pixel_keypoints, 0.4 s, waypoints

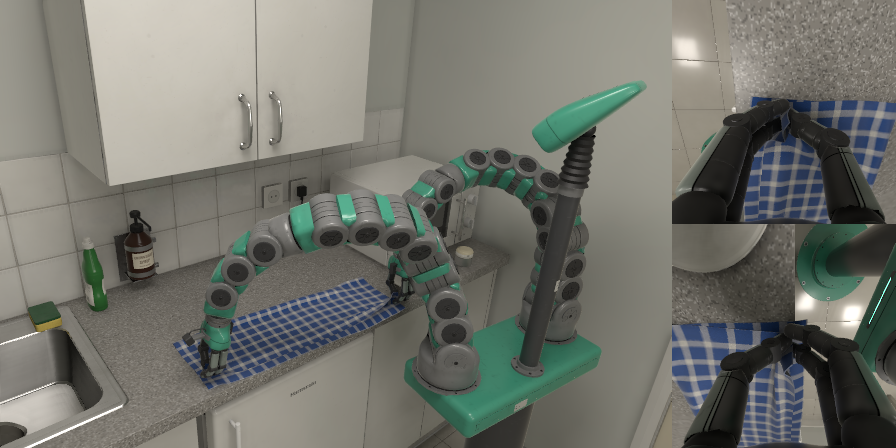R 189 228 1592, -7 90 43, 65 37 -67, 0, tips 0 0 143, 12 8 143, -12 4 148. L -311 354 1245, -25 88 39, -63 -46 63, 0, tips 0 5 146, 12 -2 147, -12 -3 148. Camera 870, 5 -91 -40

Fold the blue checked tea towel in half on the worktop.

R564561501557609501562613501t500511494i500498499m500484492 L380659502t500483491i500514493m500516492
